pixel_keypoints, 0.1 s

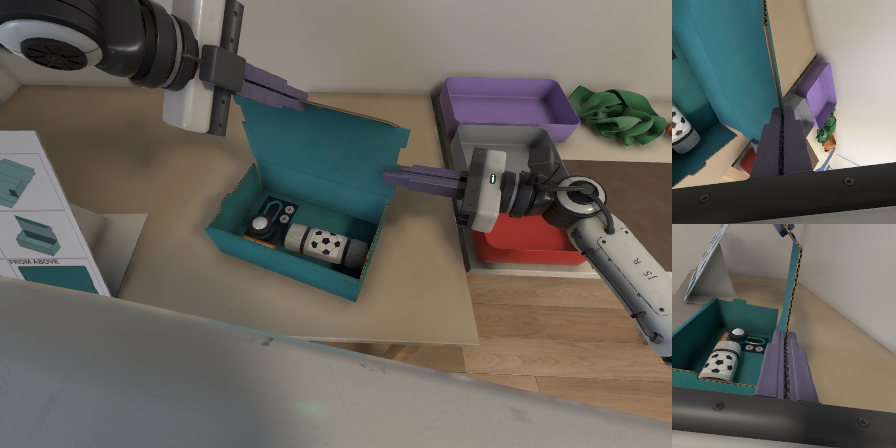R 94 -84 511, -92 -21 33, 36 -80 48, 2. L -57 -175 425, 56 -9 82, 25 -93 -27, 2. Base. Head 12 58. Camera 543, 0 -53 -85

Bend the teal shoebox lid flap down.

R629442500552430502555419497 L383294519459304505457324506 B500500500
